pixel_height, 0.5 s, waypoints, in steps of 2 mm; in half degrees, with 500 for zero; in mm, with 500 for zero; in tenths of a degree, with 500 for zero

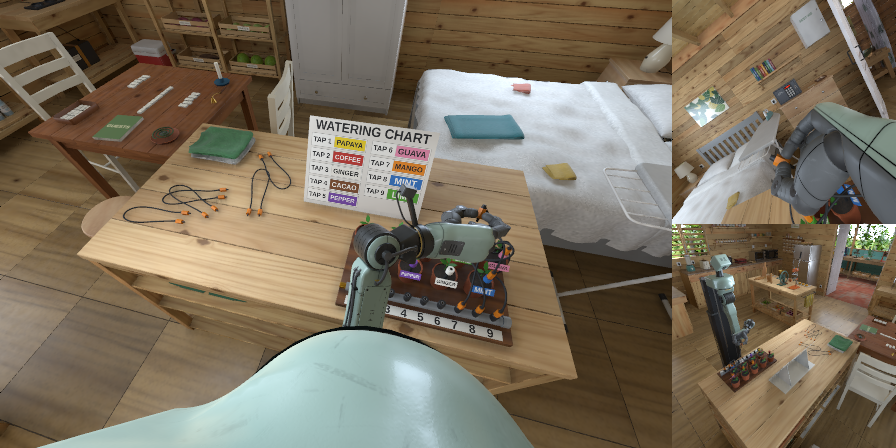R 312 448 369, 61 30 74, 79 -14 -60, 0, tips 22 43 129, 24 68 132, 8 54 76, -14 52 67. Base. Camera 1575, 0 79 61, 100 0 0

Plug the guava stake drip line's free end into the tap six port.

R474226561518508501500t504516491i504483488m500500500r500500500 B500500500
